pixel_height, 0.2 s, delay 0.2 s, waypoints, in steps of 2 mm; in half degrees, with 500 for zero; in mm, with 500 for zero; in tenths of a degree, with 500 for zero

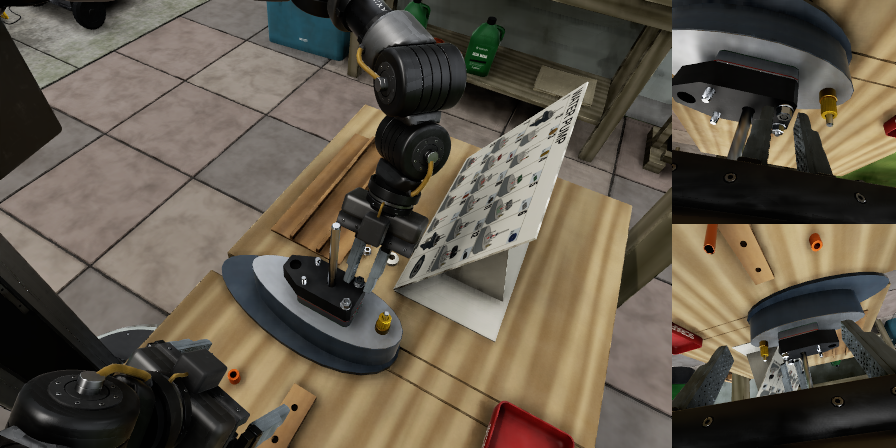R -85 476 158, 35 81 47, -80 0 60, 110. L 63 521 324, -24 88 -40, 86 0 -50, 22. Base. Camera 1468, 4 77 63, 100 -5 0

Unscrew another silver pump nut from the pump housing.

R236381496 L360278473500533500500 B500500500
